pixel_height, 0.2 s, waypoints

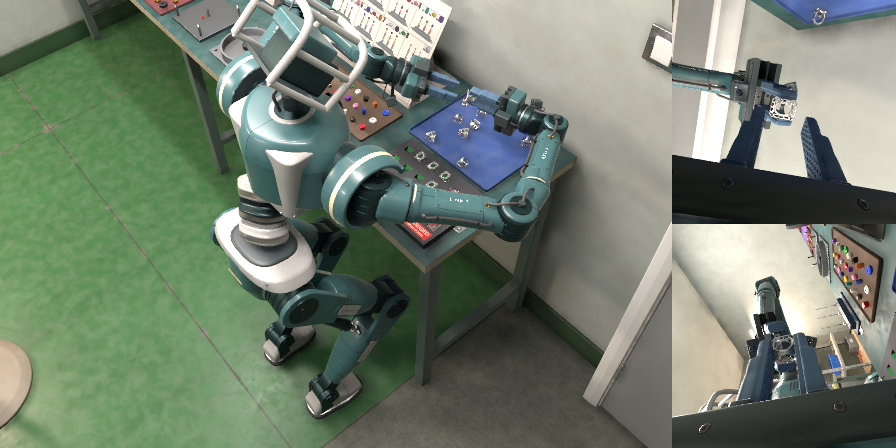R 266 1152 1297, -81 -4 58, -5 100 0, 20. L 212 1140 1309, 93 31 -20, 22 -1 98, 36. Base. Camera 1343, -5 78 62, 100 7 0

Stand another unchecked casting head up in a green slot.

R474096191500500500495 L458092197500503504500 B500500500
